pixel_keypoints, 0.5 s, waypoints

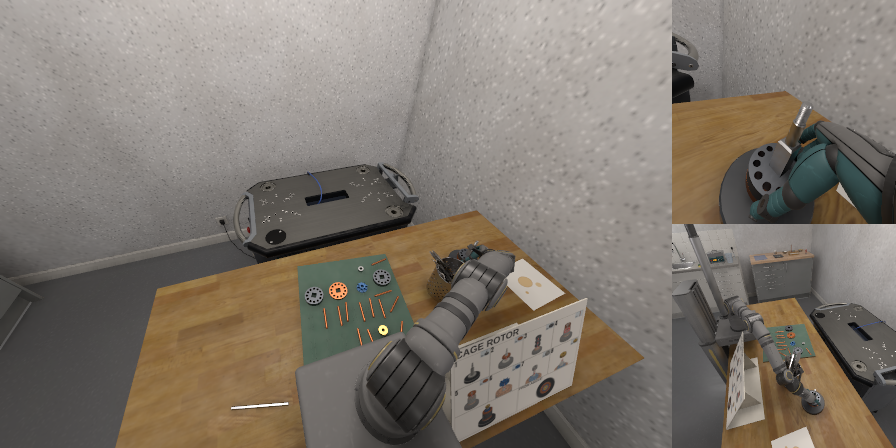R 545 131 934, -29 38 88, 75 -48 46, 51, tips 13 -3 105, 12 83 105, 5 38 53. Base. Camera 817, 0 -71 -71

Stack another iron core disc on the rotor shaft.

R656533500625554497635538503t500493499i501507499m500499509 B500500500
